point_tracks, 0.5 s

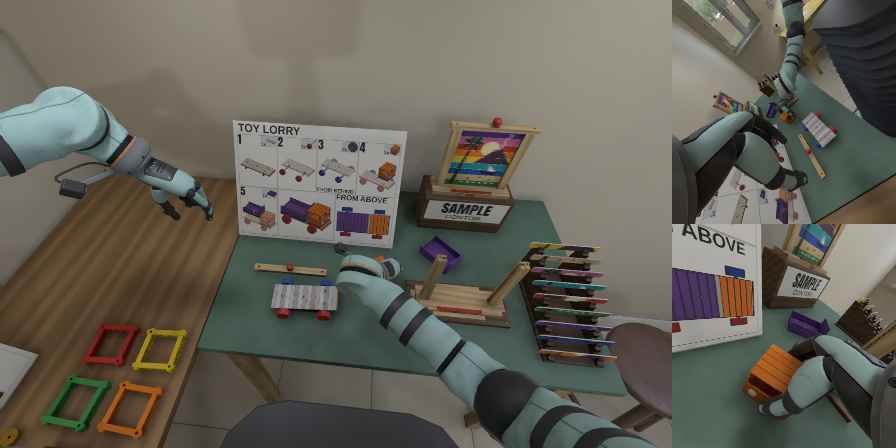R 106 122 759, -13 36 93, 92 -30 24, 48, tips 13 5 105, 18 65 106, 4 66 106. L -255 -15 549, 0 64 77, -100 -1 1, 30, tips 12 -10 104, 12 -68 105, 5 -36 62. Base. Head 6 49. Camera 685, 0 -64 -77
0: (392.8, 260.8, 0.648)
1: (365.6, 277.4, 0.751)
2: (390.5, 268.1, 0.768)
3: (0.013, 0.005, 0.105)
4: (0.018, 0.065, 0.106)
5: (0.004, 0.066, 0.106)
10: (161.7, 161.0, 0.457)
11: (177.0, 214.4, 0.550)
12: (205.0, 214.8, 0.549)
13: (0.012, -0.010, 0.104)
14: (0.012, -0.068, 0.105)
15: (0.005, -0.036, 0.062)
base: (0.000, 0.000, 0.000)
head: (0.099, 0.849)

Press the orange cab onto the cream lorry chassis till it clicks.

0: (394.2, 254.6, 0.632)
1: (369.3, 271.8, 0.736)
2: (387.3, 264.3, 0.749)
3: (0.014, 0.025, 0.102)
4: (0.017, 0.053, 0.103)
5: (0.004, 0.057, 0.103)
10: (161.7, 160.9, 0.457)
11: (176.9, 214.4, 0.550)
12: (205.1, 214.8, 0.549)
13: (0.012, -0.009, 0.104)
head: (0.101, 0.849)
